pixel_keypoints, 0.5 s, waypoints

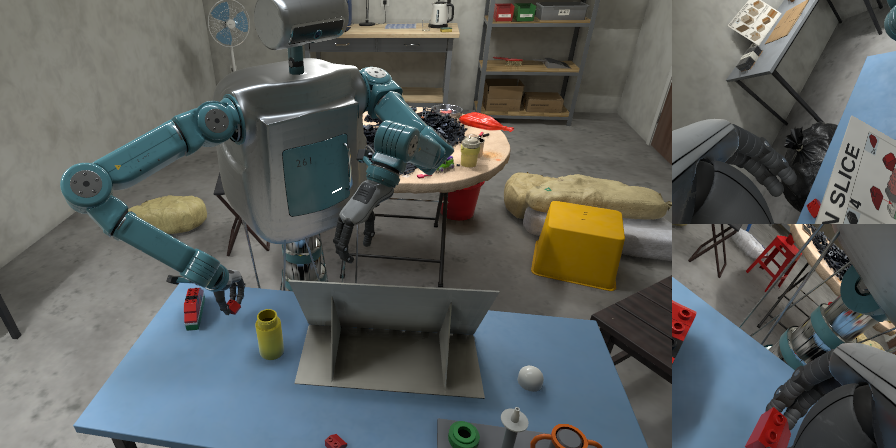R -272 210 1218, 3 86 52, 34 -50 80, 26, tips 16 26 125, 25 66 126, 7 67 125. L 42 48 927, 3 86 51, 66 -41 64, 48, tips 15 -15 124, 24 -78 126, 6 -78 125. Base. Camera 859, -3 -86 -52

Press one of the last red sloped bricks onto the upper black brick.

R371531476373593487384585471t503523493i498489497m499489496 L519454500531522502508547498i500500500m500501500 B500500500
